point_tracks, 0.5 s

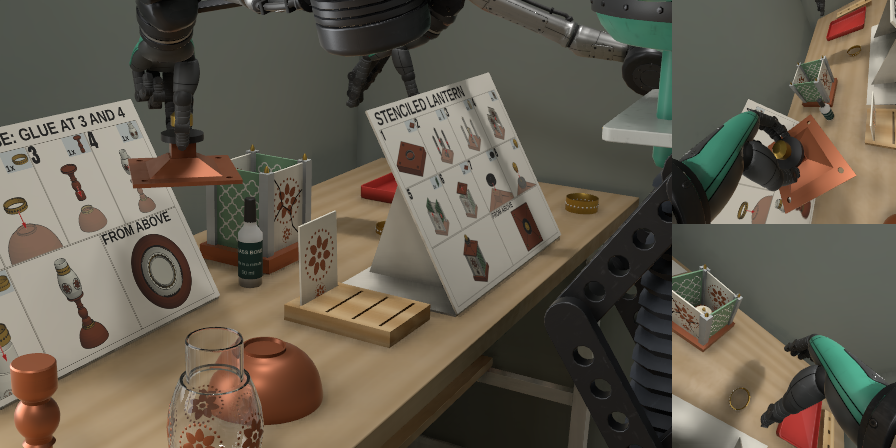R 80 -198 1660, -2 95 30, -89 -15 43, 96, tips 15 -12 123, 21 106 124, 4 106 125, -13 107 122, -28 104 102. L -190 -112 1230, -2 95 30, 20 30 -93, 44, tips 16 -16 124, 24 -75 126, 7 -74 125, -10 -43 56, -22 -42 51. Camera 525, 2 -95 -30
0: (386.4, 28.7, 1.624)
1: (416.4, 106.3, 1.634)
2: (352.2, 99.0, 1.685)
3: (0.015, -0.012, 0.123)
4: (0.021, 0.106, 0.124)
5: (0.004, 0.106, 0.125)
6: (-0.013, 0.107, 0.122)
7: (-0.028, 0.104, 0.102)
10: (176.8, 31.7, 1.194)
11: (180.7, 137.0, 1.200)
12: (177.9, 125.9, 1.259)
13: (0.016, -0.016, 0.124)
14: (0.024, -0.075, 0.126)
15: (0.007, -0.074, 0.125)
16: (-0.010, -0.043, 0.056)
17: (-0.022, -0.042, 0.051)

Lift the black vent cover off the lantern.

0: (386.6, 28.6, 1.624)
1: (416.5, 106.2, 1.635)
2: (352.3, 98.9, 1.685)
10: (163.9, 34.1, 1.173)
11: (166.5, 139.9, 1.186)
12: (167.5, 131.1, 1.231)
13: (0.017, -0.043, 0.118)
14: (0.023, -0.062, 0.122)
15: (0.006, -0.062, 0.122)
17: (-0.021, -0.041, 0.051)
